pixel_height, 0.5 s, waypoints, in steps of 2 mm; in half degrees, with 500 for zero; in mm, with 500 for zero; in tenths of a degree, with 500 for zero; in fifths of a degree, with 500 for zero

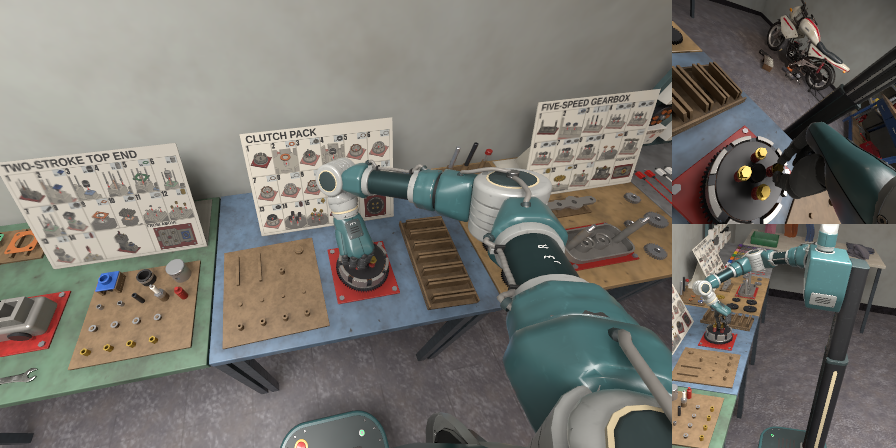R 57 623 358, 1 100 1, 38 1 -93, 2, tips 14 34 125, 16 58 127, 7 44 74, -10 40 66, -21 39 60. Base. Head -11 53. Camera 1527, 0 80 60, 100 0 0

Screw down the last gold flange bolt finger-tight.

R358259451501617502498t502511496i502488495m500500495r500500495l501501495 B500500500
